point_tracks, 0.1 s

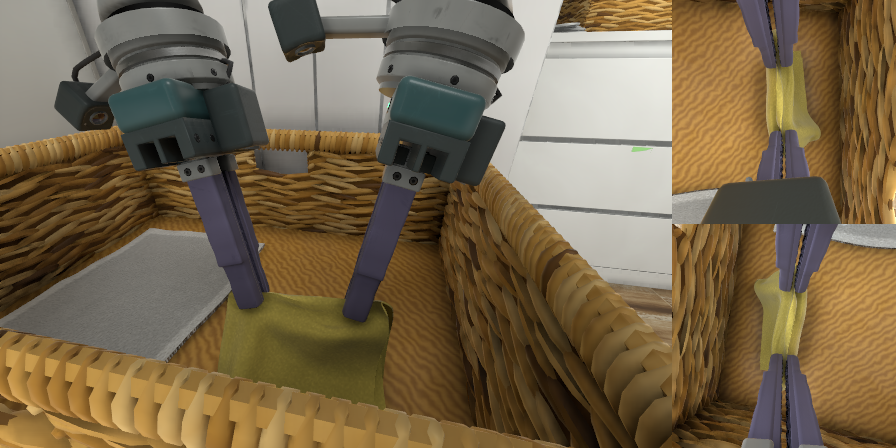R 17 53 203, -26 91 32, 12 -30 95, 3. L -65 48 214, 22 94 27, -13 30 -95, 2. Head 12 29. Camera 695, 0 -88 -48
0: (417.2, 127.3, 0.164)
1: (357.4, 304.9, 0.192)
2: (358.9, 287.3, 0.214)
10: (194.4, 124.0, 0.182)
11: (243.5, 293.5, 0.204)
12: (255.7, 278.5, 0.225)
head: (0.202, 0.502)

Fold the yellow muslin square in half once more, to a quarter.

0: (408.9, 143.9, 0.194)
1: (358.7, 292.9, 0.227)
2: (360.0, 276.1, 0.251)
10: (218.4, 138.9, 0.210)
11: (260.9, 284.0, 0.237)
12: (271.1, 268.9, 0.260)
